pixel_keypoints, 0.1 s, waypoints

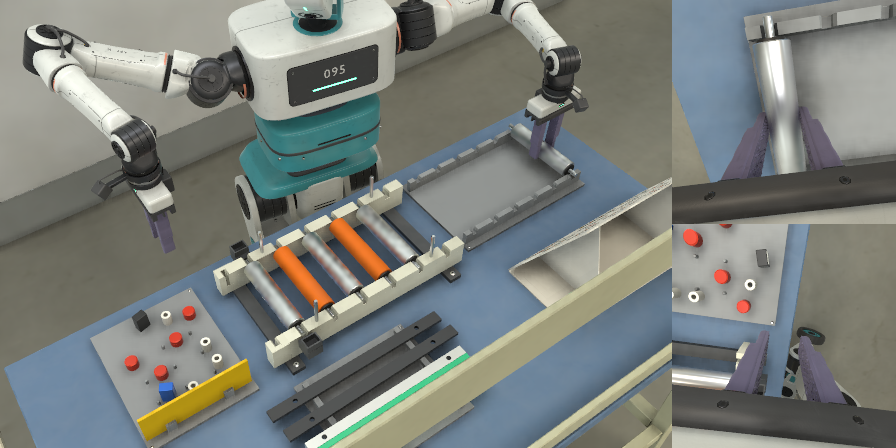R -347 29 1461, 2 68 74, -56 -60 57, 39. L 508 -186 1797, 2 67 74, -83 42 -36, 39. Base. Camera 1248, -2 -68 -74

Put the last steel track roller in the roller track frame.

R315457500334534500322507500 L716313486698377487713366485 B500500500
